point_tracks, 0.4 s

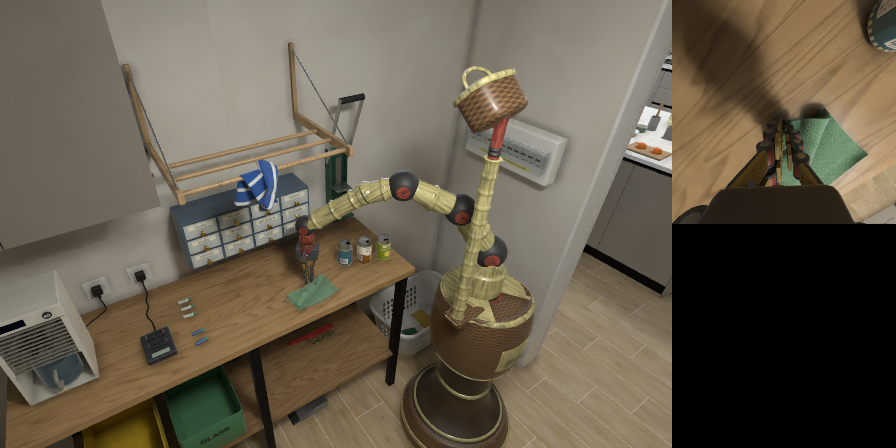R -115 233 1777, 1 82 57, 100 4 -8, 2. Camera 2130, 0 -82 -57
0: (306.8, 255.5, 1.708)
1: (305.7, 277.0, 1.778)
2: (310.9, 277.2, 1.776)

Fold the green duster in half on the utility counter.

0: (309.9, 251.3, 1.684)
1: (308.9, 273.1, 1.754)
2: (313.6, 273.5, 1.751)
